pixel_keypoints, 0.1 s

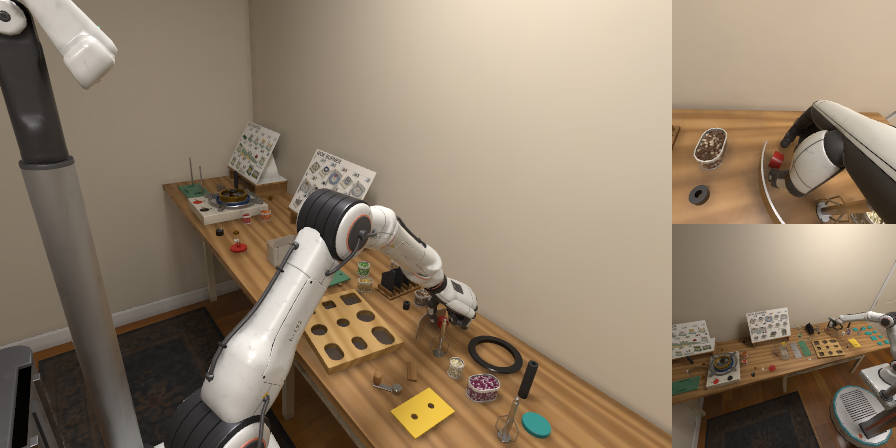R 331 285 1133, -6 76 64, 100 3 5, 28, tips 21 32 177, 22 101 178, 9 62 106, -14 57 94, -30 55 85. Base. Camera 748, 5 -91 -41

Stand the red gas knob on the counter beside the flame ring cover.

R617606505598644504617644505t500500500i499500500m500500499r499500500l500500500 B500500500
